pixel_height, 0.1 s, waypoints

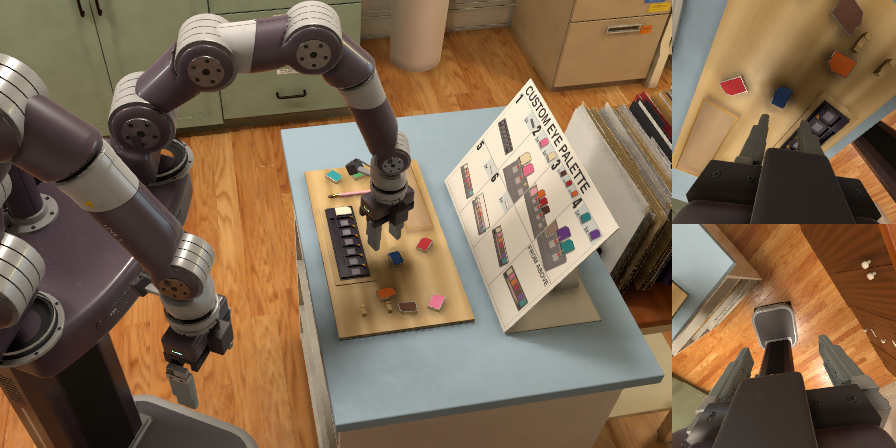R -181 907 578, 0 100 0, -36 0 -93, 94. L 100 1092 1002, 0 100 1, -82 0 -57, 42. Base. Camera 1153, 0 73 69, 100 0 0

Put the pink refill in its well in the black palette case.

R204368246500500500500 L412263062499468500500 B500500500
